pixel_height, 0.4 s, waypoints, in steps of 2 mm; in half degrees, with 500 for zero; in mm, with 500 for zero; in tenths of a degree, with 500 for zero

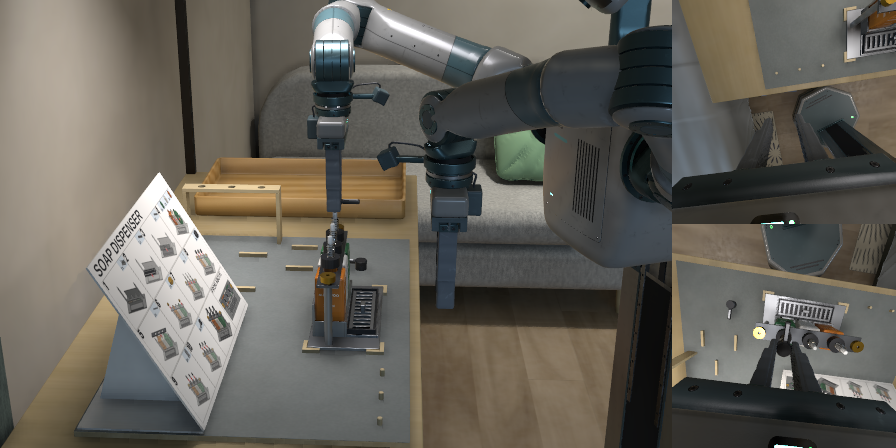R -8 604 1650, 0 100 0, -7 0 -100, 24. L 150 593 1244, 0 100 1, 7 -1 100, 40. Base. Camera 1661, 0 37 93, 100 1 0

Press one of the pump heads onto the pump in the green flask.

R333203526500500500476 L444291534 B500500500
